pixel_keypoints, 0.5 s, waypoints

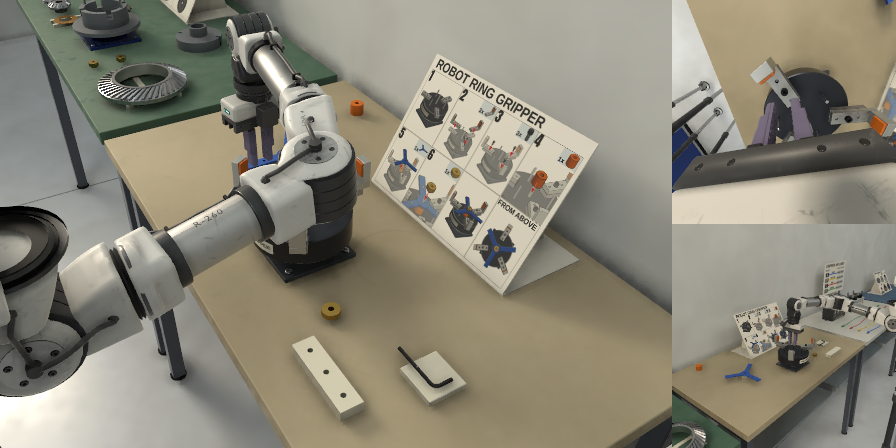R -136 -123 1174, 0 79 61, 79 -38 49, 20. Base. Camera 796, 1 -80 -61

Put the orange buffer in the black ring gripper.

R419302498414399498433388498 B500501500
